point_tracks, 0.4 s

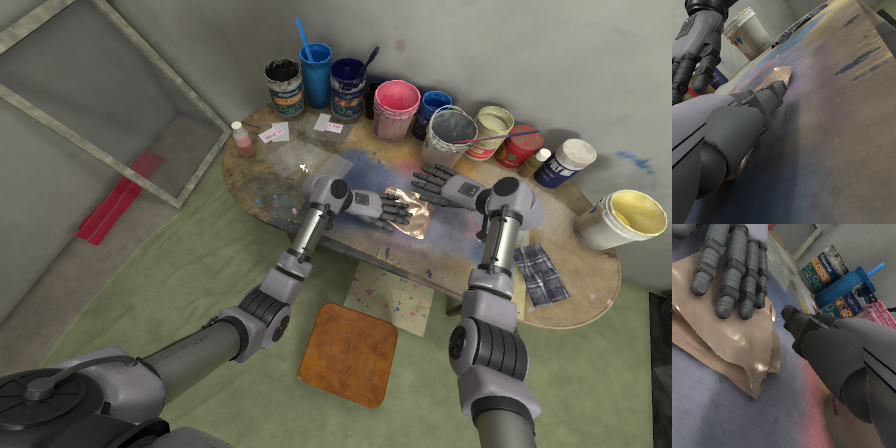R 303 -65 777, -1 9 100, -79 -62 5, 30, tips 56 104 74, 30 143 97, 5 154 102, -20 145 98, -44 122 85. L 112 -1 806, 28 41 87, -96 8 27, 30, tips 56 -104 74, 30 -144 97, 5 -154 102, -20 -147 96, -44 -122 85. Base. Camera 1197, 0 -42 -91
0: (460.0, 191.8, 0.658)
1: (447.4, 205.7, 0.776)
2: (433.4, 195.1, 0.779)
3: (0.056, 0.104, 0.074)
4: (0.030, 0.143, 0.097)
5: (0.005, 0.154, 0.102)
6: (-0.020, 0.145, 0.098)
7: (-0.044, 0.122, 0.085)
10: (365.1, 203.7, 0.702)
11: (364.2, 223.3, 0.813)
12: (380.8, 222.0, 0.799)
13: (0.056, -0.104, 0.074)
14: (0.030, -0.144, 0.097)
15: (0.005, -0.154, 0.102)
16: (-0.020, -0.147, 0.096)
17: (-0.044, -0.122, 0.085)
base: (0.000, 0.000, 0.000)

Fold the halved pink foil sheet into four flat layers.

0: (477.3, 208.2, 0.637)
1: (455.3, 227.1, 0.751)
2: (442.0, 214.5, 0.754)
5: (0.005, 0.153, 0.101)
6: (-0.020, 0.144, 0.098)
10: (365.3, 205.1, 0.706)
11: (365.3, 224.6, 0.816)
12: (376.9, 223.8, 0.807)
13: (0.056, -0.103, 0.074)
15: (0.005, -0.139, 0.116)
